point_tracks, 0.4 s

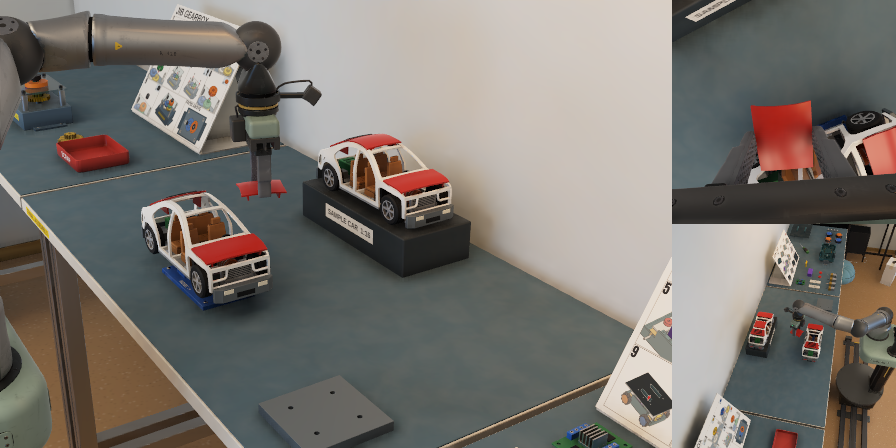R -122 -68 1484, 0 92 40, 25 39 -89, 56. Base. Camera 671, 0 -92 -39
0: (257.5, 110.6, 1.435)
1: (256.1, 173.7, 1.517)
2: (264.1, 189.9, 1.450)
base: (0.000, 0.000, 0.000)

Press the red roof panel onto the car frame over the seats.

0: (202.5, 94.1, 1.388)
1: (198.8, 162.1, 1.462)
2: (213.9, 174.5, 1.410)
